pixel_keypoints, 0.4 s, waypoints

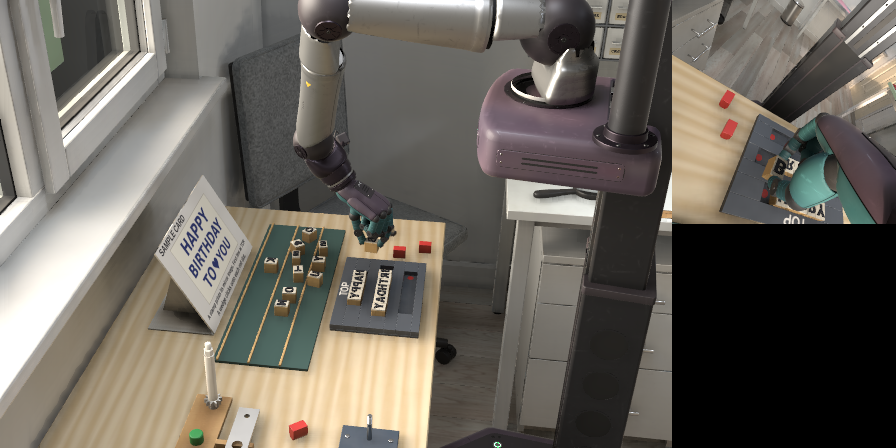R 70 31 1724, 0 86 51, 96 15 -25, 11, tips 16 29 124, 15 65 125, 7 45 63, -10 42 56, -22 42 51. Base. Camera 986, 0 -86 -51

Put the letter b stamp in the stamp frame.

R550462499543540498553542501t501513497i502488496m500500501r500499501l500500500 B500500500
